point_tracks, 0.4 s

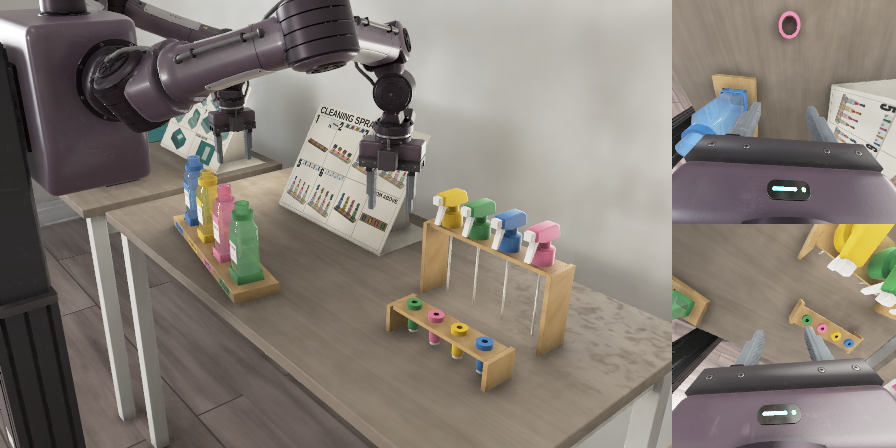R 100 -37 1198, 0 92 40, 95 12 -27, 58. L -266 -176 1710, 0 92 39, 88 -18 43, 66. Base. Camera 679, 0 -92 -40
0: (391.8, 139.3, 1.151)
1: (368.8, 200.4, 1.209)
2: (410.4, 205.2, 1.188)
10: (230.4, 110.0, 1.662)
11: (248.7, 153.1, 1.728)
12: (217.5, 157.7, 1.691)
base: (0.000, 0.000, 0.000)

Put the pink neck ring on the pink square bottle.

0: (391.6, 139.0, 1.151)
1: (368.6, 200.2, 1.209)
2: (410.2, 204.9, 1.188)
10: (225.5, 129.6, 1.745)
11: (243.3, 169.9, 1.811)
12: (213.5, 174.7, 1.775)
